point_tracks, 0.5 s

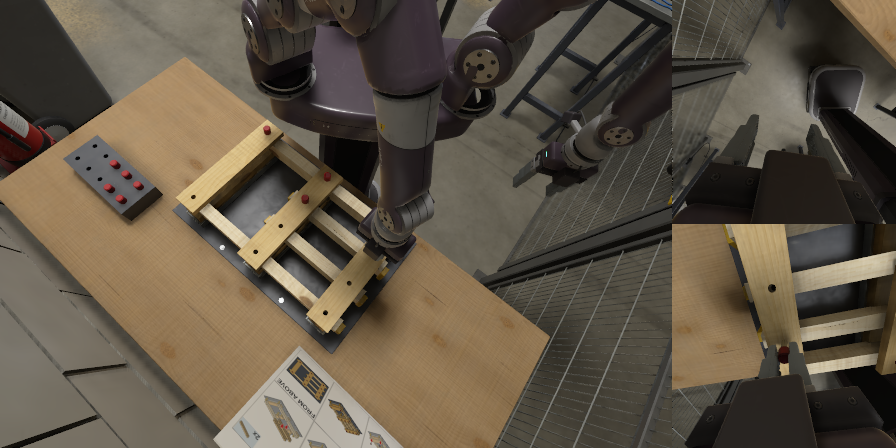R 84 55 655, -7 35 93, -76 -62 17, 16. L 467 -92 727, -7 35 93, -96 -27 3, 69. Base. Camera 768, 7 -35 -93
0: (387.5, 230.3, 0.543)
1: (381.2, 254.4, 0.652)
2: (367.7, 243.5, 0.658)
10: (574.0, 155.6, 0.615)
11: (514.9, 178.7, 0.728)
12: (552.0, 189.0, 0.725)
base: (0.000, 0.000, 0.000)

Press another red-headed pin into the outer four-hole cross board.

0: (383.8, 235.2, 0.570)
1: (375.5, 255.4, 0.680)
2: (368.2, 249.5, 0.684)
10: (574.0, 155.6, 0.615)
11: (514.9, 178.7, 0.728)
12: (552.1, 188.9, 0.726)
